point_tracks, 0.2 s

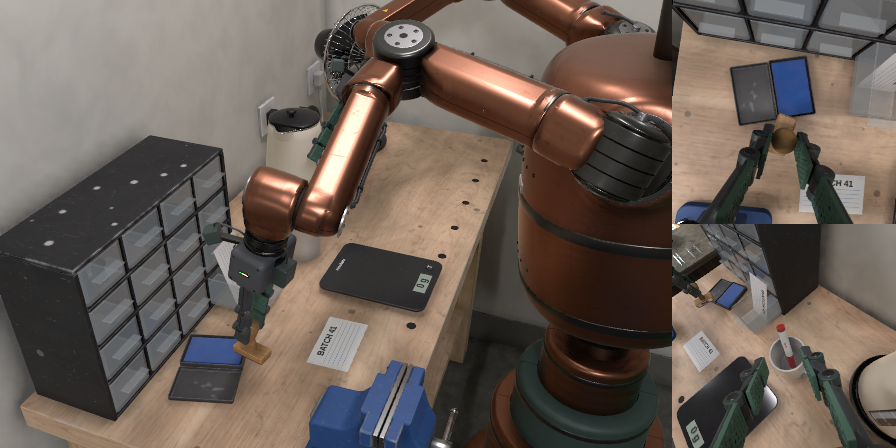R -23 -141 1337, -51 86 7, -62 -42 66, 45. L -140 164 1060, -20 75 63, 48 -48 73, 29. Camera 823, -1 -84 -54
0: (353.9, 104.3, 1.328)
1: (333.8, 160.6, 1.315)
2: (314.6, 149.4, 1.358)
10: (258.9, 271.1, 0.985)
11: (258.1, 314.2, 1.078)
12: (240.7, 332.1, 1.042)

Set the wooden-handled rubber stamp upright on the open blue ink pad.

0: (354.0, 104.2, 1.328)
1: (333.9, 160.5, 1.315)
2: (314.7, 149.3, 1.358)
10: (244.9, 262.6, 1.003)
11: (239.0, 308.8, 1.090)
12: (229.2, 324.3, 1.057)
